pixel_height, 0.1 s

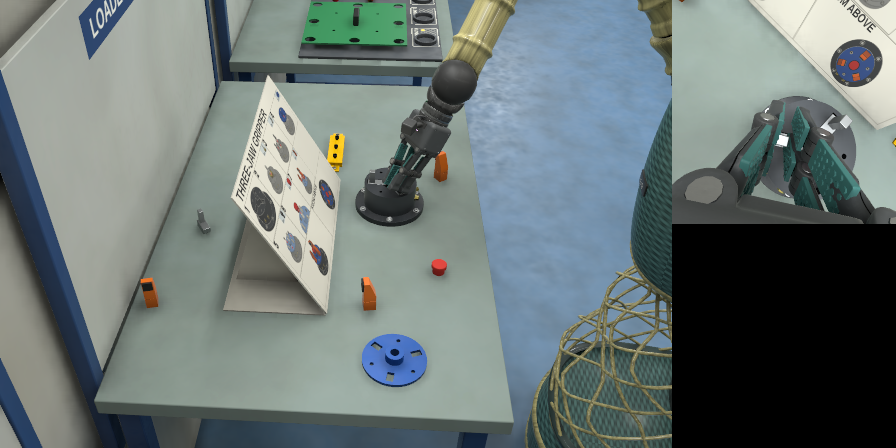R 127 853 1180, -44 87 -22, -45 0 89, 11. Base. Camera 944, 0 63 77, 100 0 0

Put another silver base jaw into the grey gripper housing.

R397180091500500500514 B500500500
